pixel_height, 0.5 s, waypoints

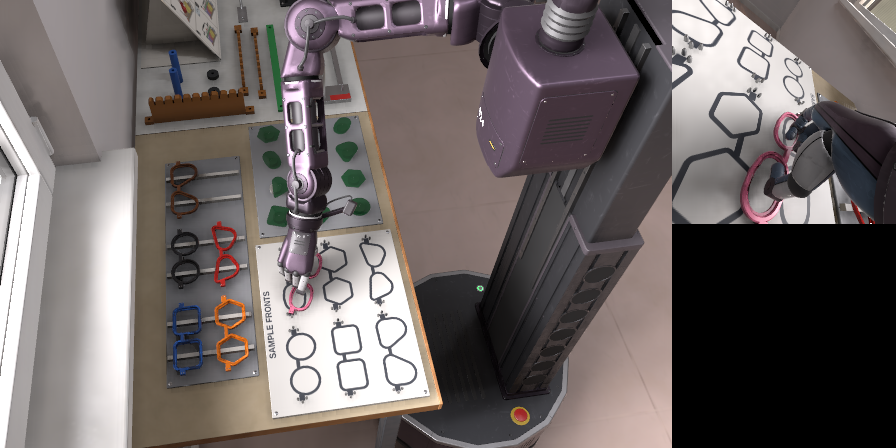R -50 1113 659, 0 100 0, -22 0 -98, 20, tips 13 17 90, 14 62 91, 5 37 62, -8 34 56, -18 33 50. Base. Camera 1119, 0 82 58, 100 -1 0

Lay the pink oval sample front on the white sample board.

R305280000500500500499t500500500i500500500m500500500r500500500l500500500
